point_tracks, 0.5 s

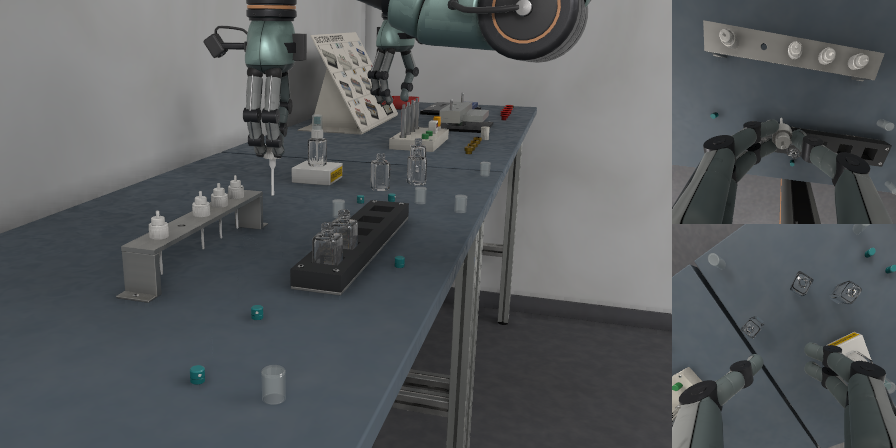R 118 -261 1431, 0 96 28, -70 20 -69, 45, tips 0 -32 145, 12 30 146, -12 30 147. L -79 -102 887, -2 96 28, 22 -27 94, 13, tips 0 16 145, 12 -14 146, -12 -14 146. Base. Camera 1164, 0 -96 -28
0: (395.2, 32.5, 1.397)
1: (403.8, 92.8, 1.453)
2: (383.2, 95.3, 1.409)
3: (0.000, -0.032, 0.145)
4: (0.012, 0.030, 0.146)
5: (-0.012, 0.030, 0.147)
10: (270.8, 42.4, 0.853)
11: (275.6, 139.1, 0.902)
12: (267.7, 143.4, 0.871)
13: (0.000, 0.016, 0.145)
14: (0.012, -0.014, 0.146)
15: (-0.012, -0.014, 0.146)
base: (0.000, 0.000, 0.000)

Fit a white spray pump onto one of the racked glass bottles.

0: (395.2, 32.6, 1.397)
1: (403.8, 92.8, 1.453)
2: (383.2, 95.3, 1.409)
10: (339.8, 50.4, 0.866)
11: (334.0, 146.4, 0.907)
12: (343.7, 148.8, 0.892)
13: (0.000, 0.003, 0.140)
14: (0.012, -0.004, 0.143)
15: (-0.012, -0.005, 0.143)
